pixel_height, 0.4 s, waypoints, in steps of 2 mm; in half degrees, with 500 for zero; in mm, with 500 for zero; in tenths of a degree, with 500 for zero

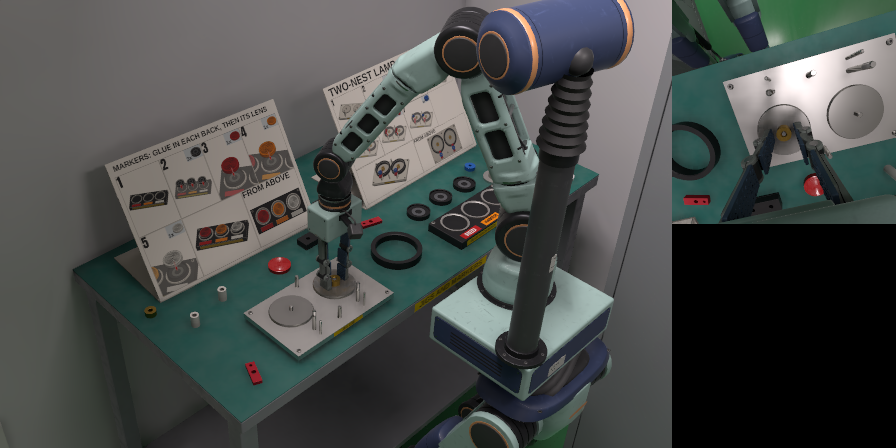R 5 1128 1334, 0 100 0, -72 0 -70, 36. Base. Camera 2055, 0 60 80, 100 -1 0

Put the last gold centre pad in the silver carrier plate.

R327263480501490501501 B500500500
